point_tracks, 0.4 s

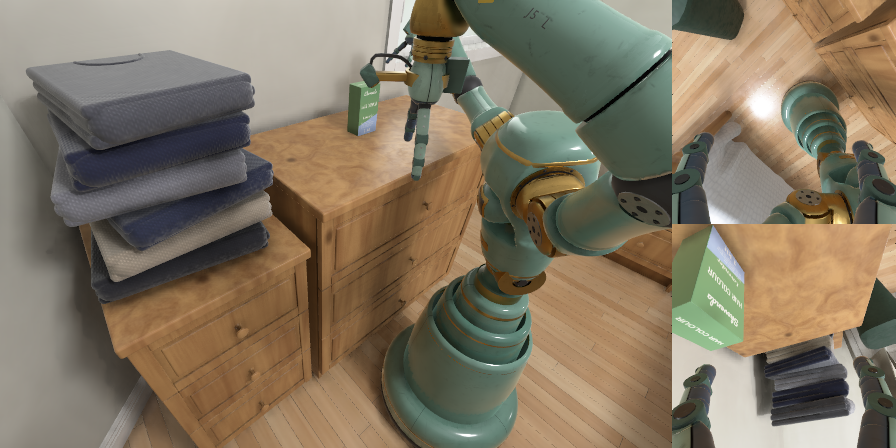R 177 -464 880, -56 80 22, 41 50 -76, 83, tips 0 -50 96, 0 49 97. L 90 -86 361, -2 78 63, 9 -62 78, 83, tips 0 50 96, 0 -49 97. Camera 762, 3 -78 -63
0: (422.9, 21.7, 0.853)
1: (386.9, 59.4, 0.919)
2: (407.2, 63.0, 0.841)
3: (0.000, -0.050, 0.096)
4: (0.000, 0.049, 0.097)
10: (434.4, 30.8, 0.286)
11: (407.3, 132.9, 0.401)
12: (416.1, 171.9, 0.321)
13: (0.000, 0.050, 0.096)
14: (0.000, -0.049, 0.097)

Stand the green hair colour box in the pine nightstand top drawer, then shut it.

0: (421.3, 27.0, 0.888)
1: (385.1, 61.1, 0.947)
2: (405.9, 65.1, 0.870)
10: (434.5, 30.8, 0.286)
11: (407.3, 132.9, 0.402)
12: (416.0, 171.8, 0.321)
